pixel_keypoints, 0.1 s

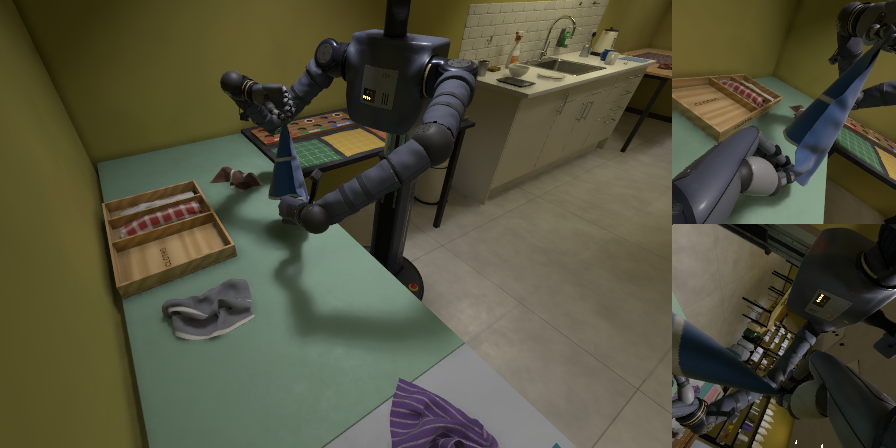R -143 -301 933, 40 72 -57, 91 -24 33, 0, tips 13 44 124, 20 51 126, 4 48 125, -12 47 122, -28 49 110. L -104 -62 986, 22 -10 97, 97 14 -20, 0, tips 15 -40 125, 21 -51 126, 4 -48 125, -13 -47 121, -28 -49 109. Base. Camera 732, 2 -79 -61

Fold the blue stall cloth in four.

R438308506443342504453340505t504519492i499486494m501496497r500501500l501500500 L450469495469468496459467497t504471487i498517492m501507496r500499500l500500500 B500500500
